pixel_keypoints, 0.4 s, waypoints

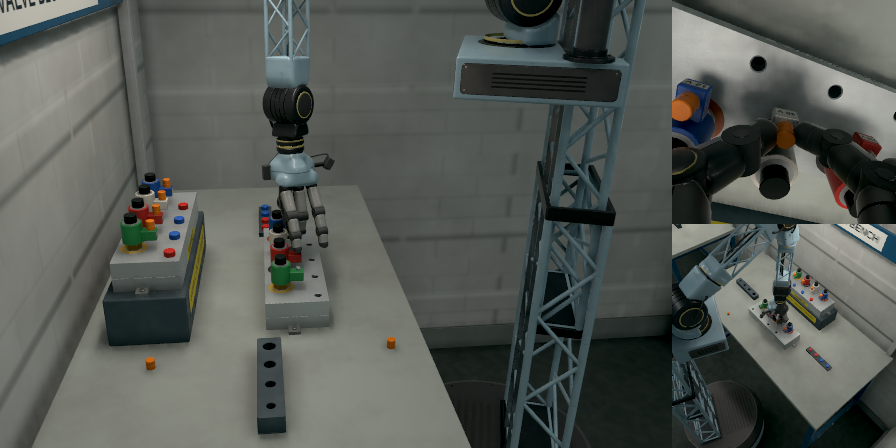R -94 8 1420, 2 94 34, 41 30 -86, 10, tips 0 -17 175, 30 95 176, 0 16 177, -30 95 176. Base. Camera 684, 1 -92 -39

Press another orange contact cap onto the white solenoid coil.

R454427500455502497459506503t500510496i500500500m500482493r500499500 B500500500
